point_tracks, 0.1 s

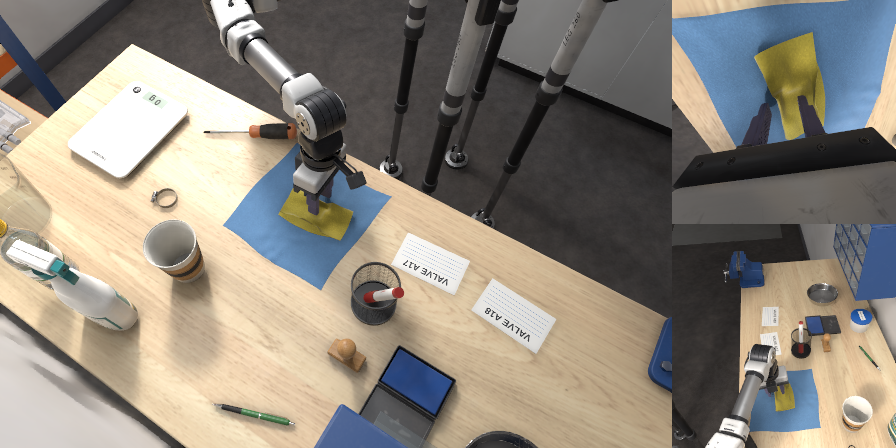R -31 -47 958, -3 56 83, -50 71 -50, 40. Camera 855, -3 -46 -89
0: (319.5, 158.0, 0.859)
1: (326.8, 188.7, 0.973)
2: (311.1, 209.7, 0.943)

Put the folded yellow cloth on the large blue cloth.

0: (319.7, 157.1, 0.857)
1: (327.0, 187.9, 0.971)
2: (311.3, 209.0, 0.941)
